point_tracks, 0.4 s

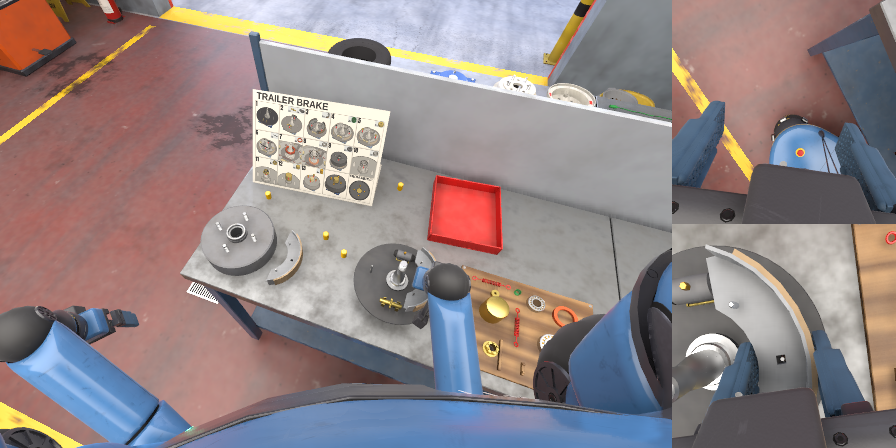R 234 148 803, 13 17 98, 94 28 -18, 46. L -478 227 664, -14 32 94, 87 -42 27, 94. Base. Camera 848, 0 -54 -84
0: (436.5, 282.2, 0.686)
1: (415.1, 277.8, 0.809)
2: (441.3, 285.9, 0.797)
10: (68.2, 332.0, 0.552)
11: (133.8, 318.2, 0.680)
12: (75.7, 346.1, 0.649)
base: (0.000, 0.000, 0.000)

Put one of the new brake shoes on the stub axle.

0: (433.5, 286.9, 0.707)
1: (416.1, 282.9, 0.828)
2: (435.3, 288.9, 0.819)
10: (68.0, 332.2, 0.552)
11: (133.7, 318.3, 0.680)
12: (75.6, 346.2, 0.649)
